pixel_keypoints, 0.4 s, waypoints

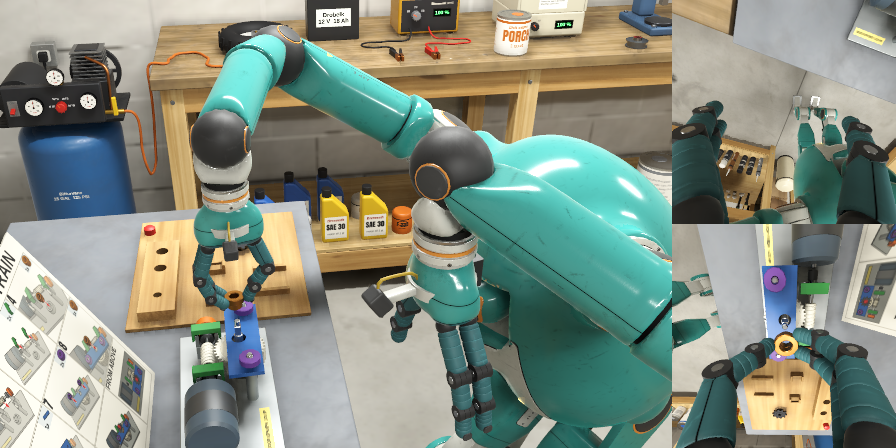R -140 97 1009, 1 86 52, -98 12 -18, 19, tips 0 -18 146, 12 18 146, -12 18 147. L 101 153 747, 1 86 51, -41 -46 78, 126, tips 0 75 145, 12 -74 147, -12 -74 147. Base. Camera 742, -1 -86 -51

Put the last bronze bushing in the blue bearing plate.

R395504501410612499393616502t500510497i500493499m500490497 L604578500 B500500500
